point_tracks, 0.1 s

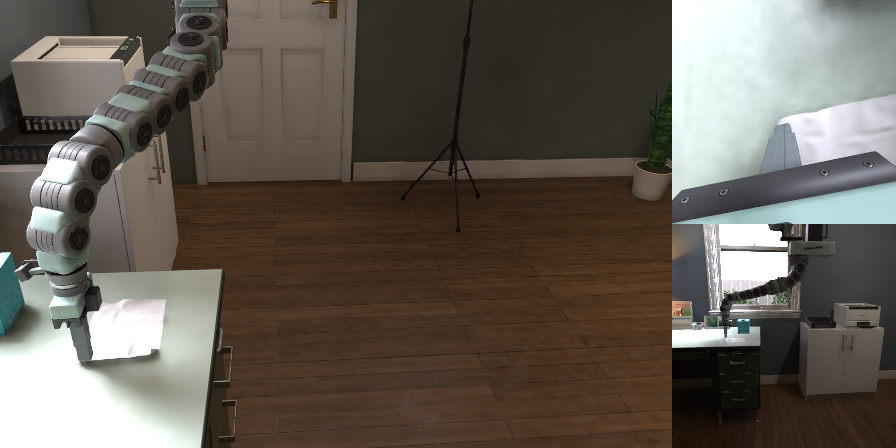R -474 242 1165, -1 89 45, -14 -45 88, 0. Base. Camera 1565, 2 -87 -49
0: (72.2, 298.2, 1.111)
1: (82.7, 354.8, 1.156)
2: (85.1, 348.1, 1.174)
base: (0.000, 0.000, 0.000)

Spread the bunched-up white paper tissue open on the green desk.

0: (81.3, 289.8, 1.115)
1: (91.0, 347.2, 1.158)
2: (93.1, 340.7, 1.176)
